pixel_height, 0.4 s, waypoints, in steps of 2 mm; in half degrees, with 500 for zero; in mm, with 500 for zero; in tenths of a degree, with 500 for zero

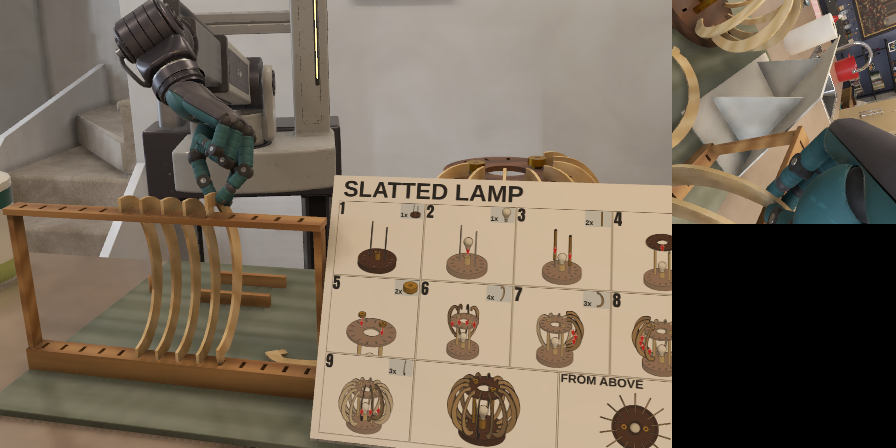R -148 239 878, -11 88 -45, 97 0 -25, 0, tips 16 41 121, 23 56 121, 6 56 122, -8 29 63, -17 31 56. Base. Camera 1412, -1 30 95, 100 3 0

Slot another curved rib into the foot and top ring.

R218190588500500500499t501510496i499495498m500497498r500500499l500500500 B500500500
